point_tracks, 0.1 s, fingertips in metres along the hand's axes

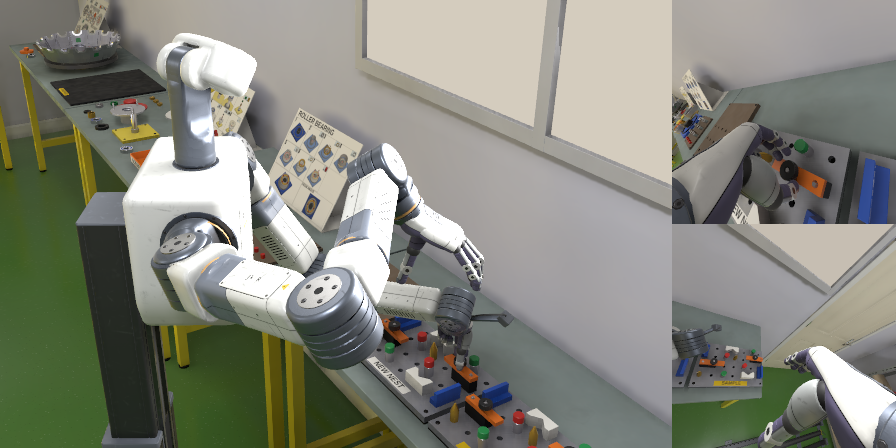R 168 88 1330, 1 90 44, 100 -1 0, 96, tips 15 -12 123, 21 106 124, 4 106 125, -13 107 122, -28 104 102. L 277 297 1789, 2 89 45, -19 45 -88, 36, tips 15 -21 124, 24 -72 126, 6 -73 125, -10 -40 66, -21 -39 60. Base. Camera 1126, -1 -90 -44
0: (440.4, 210.7, 1.277)
1: (401.6, 276.4, 1.330)
2: (471.8, 276.0, 1.330)
3 thumb: (0.015, -0.012, 0.123)
4 index: (0.021, 0.106, 0.124)
5 middle: (0.004, 0.106, 0.125)
6 ring: (-0.013, 0.107, 0.122)
7 little: (-0.028, 0.104, 0.102)
10: (462.5, 311.3, 1.735)
11: (459.1, 364.4, 1.764)
12: (460.4, 349.4, 1.814)
13 thumb: (0.015, -0.021, 0.124)
14 index: (0.024, -0.072, 0.126)
15 middle: (0.006, -0.073, 0.125)
16 ring: (-0.010, -0.040, 0.066)
17 little: (-0.021, -0.039, 0.060)
base: (0.000, 0.000, 0.000)

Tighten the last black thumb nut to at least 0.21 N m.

10: (463.4, 311.5, 1.732)
11: (464.2, 364.2, 1.763)
12: (455.4, 349.2, 1.812)
